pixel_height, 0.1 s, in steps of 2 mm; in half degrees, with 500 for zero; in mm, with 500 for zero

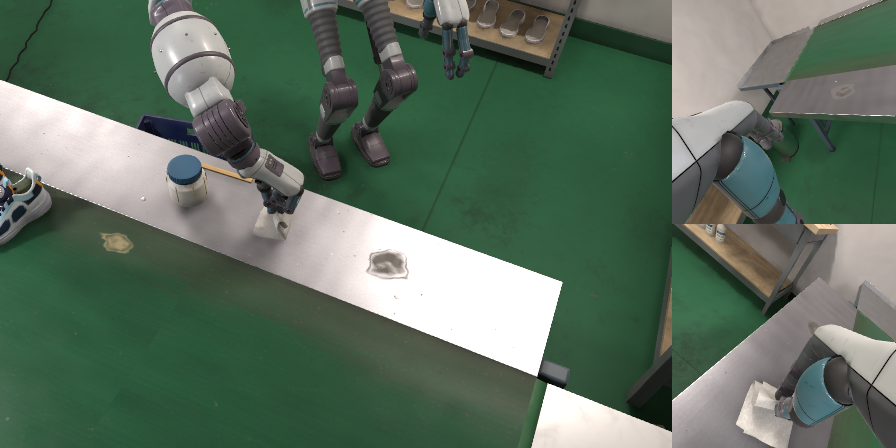R -80 1137 894, -10 99 2, 97 10 -22, 0, tips 19 48 154, 26 65 155, 9 56 78. L 258 944 1185, 0 100 0, -37 0 93, 119, tips 22 14 152, 30 -130 154, 6 -130 154. Camera 1997, 3 80 60, 100 -4 0

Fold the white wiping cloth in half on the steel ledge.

R273211420501500502501t504515495i502485495m500500500 L438049526
